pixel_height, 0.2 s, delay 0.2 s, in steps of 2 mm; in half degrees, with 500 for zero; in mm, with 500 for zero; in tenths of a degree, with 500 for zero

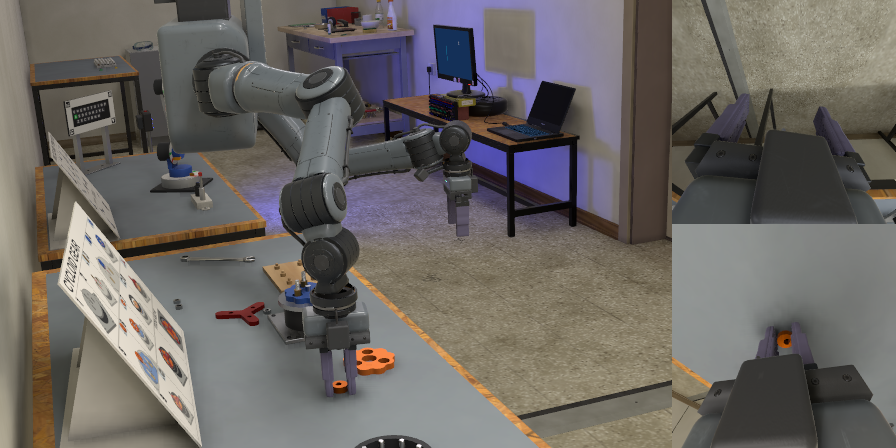R -35 625 1252, 0 100 0, -100 0 -9, 23. L 246 633 2061, 0 100 0, 6 0 -100, 94. Base. Camera 1488, -2 28 96, 100 7 0

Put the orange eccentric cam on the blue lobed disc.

R338368445500500500478 B500500500
